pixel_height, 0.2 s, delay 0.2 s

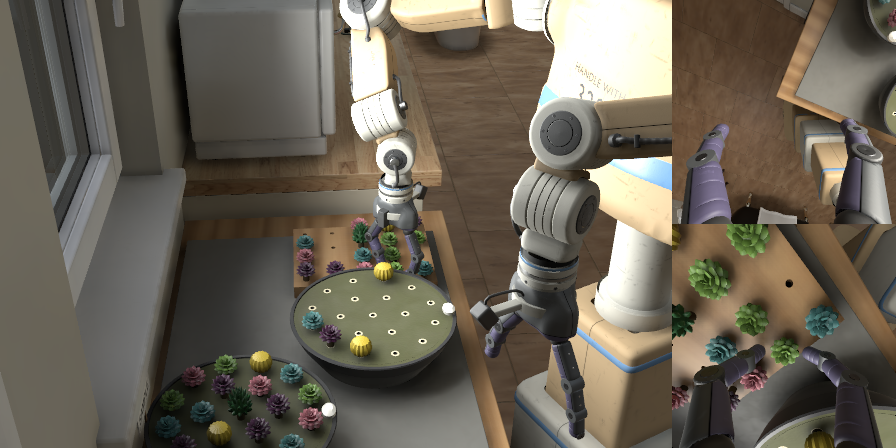R 89 923 1346, 0 100 0, 74 0 -67, 43, tips 0 -30 146, 0 30 146. L 208 683 757, 0 100 0, -47 0 88, 126, tips 0 75 146, 0 -74 147. Base. Camera 982, -1 53 85, 100 2 0

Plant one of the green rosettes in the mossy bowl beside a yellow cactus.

R393266057500500500490t500504500i500495500 L532383299 B500500500
